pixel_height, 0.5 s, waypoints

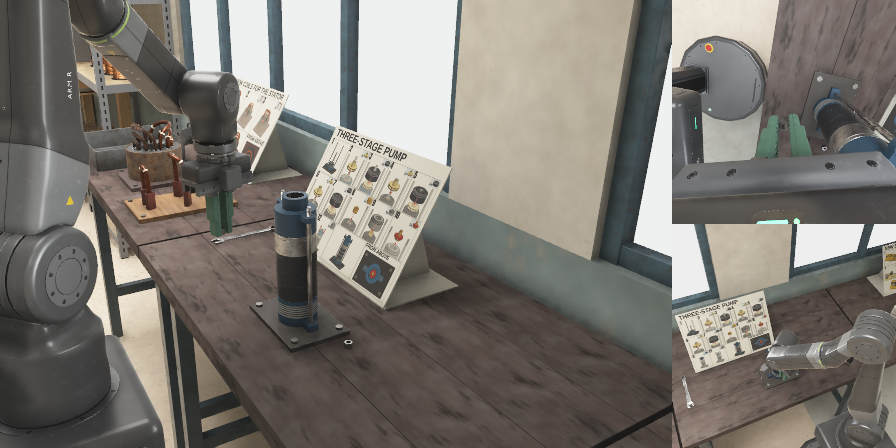R -196 402 998, 0 100 0, 68 0 73, 12. Base. Camera 606, 0 37 93, 100 0 0

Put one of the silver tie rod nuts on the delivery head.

R233184272500435500488 B500500500
